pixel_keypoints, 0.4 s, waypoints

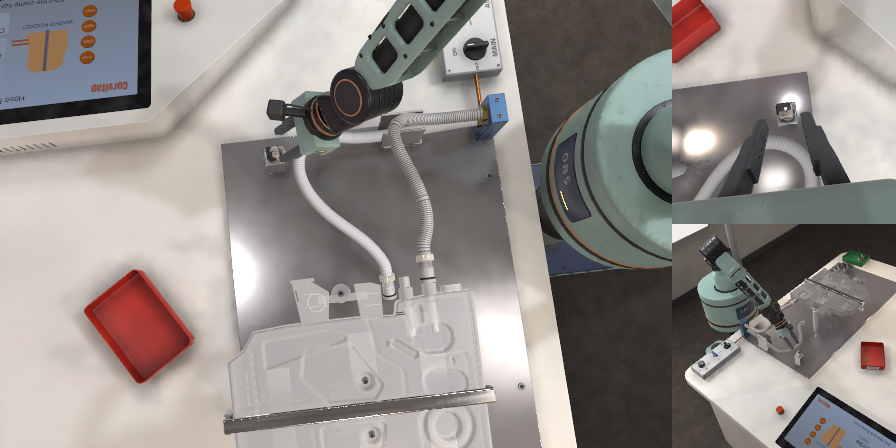R -93 -130 964, -58 21 78, -19 -97 13, 37. Camera 1056, -1 -13 -99

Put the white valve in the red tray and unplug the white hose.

R467360552
